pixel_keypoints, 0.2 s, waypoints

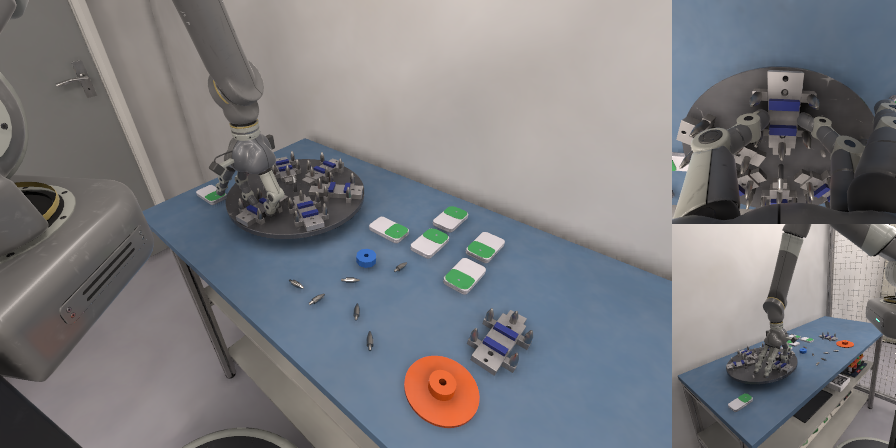R -180 -49 871, 5 79 61, -76 -36 53, 36, tips 0 -32 176, 30 118 163, 0 28 178, -30 118 163. Base. Camera 556, -5 -79 -61

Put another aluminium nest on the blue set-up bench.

R415400498430471503419462494t500517495i500492505m500478492r500492506
